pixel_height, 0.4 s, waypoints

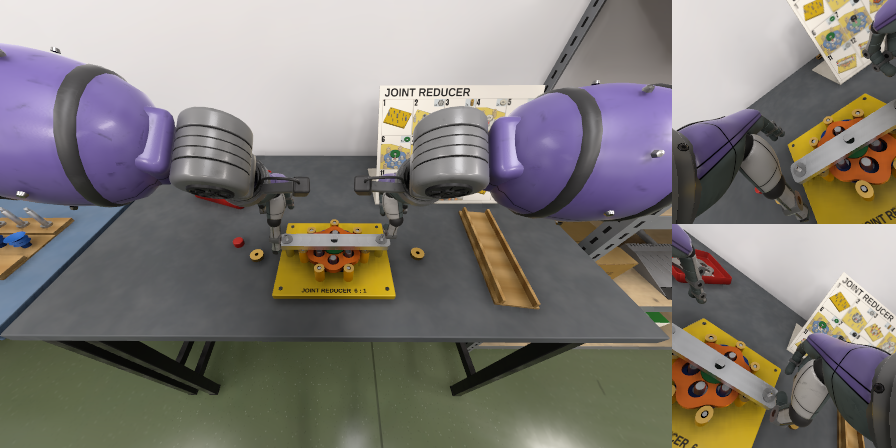R 95 305 307, 0 100 -1, 0 1 100, 17, tips 17 24 108, 17 69 109, 6 44 75, -10 40 66. L -104 304 306, 0 100 0, 0 0 -100, 96, tips 15 12 123, 23 -105 125, 7 -106 125, -10 -40 66. Base. Head 0 45. Camera 417, 0 71 71, 100 0 0

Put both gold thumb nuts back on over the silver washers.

R384222112500500500579t500464516i505535516m498557552r500500500 Lt500500500i500499500m500500500r500500500 E501500
